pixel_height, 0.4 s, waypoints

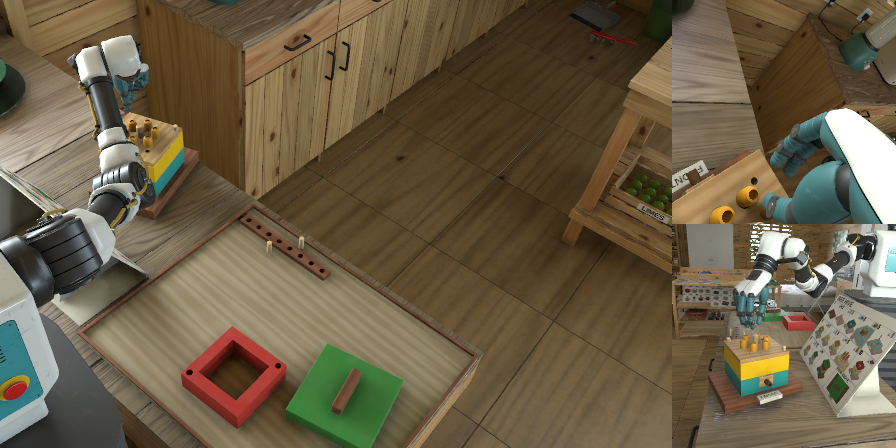R -404 1054 1373, 0 100 0, -18 0 98, 23, tips 15 28 125, 24 66 125, 6 66 125, -10 40 66, -22 39 59. Base. Camera 1288, 7 72 69, 100 -10 0

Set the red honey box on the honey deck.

R127099234t500500500i500500500m500500500r500500499l500500500 B466503505
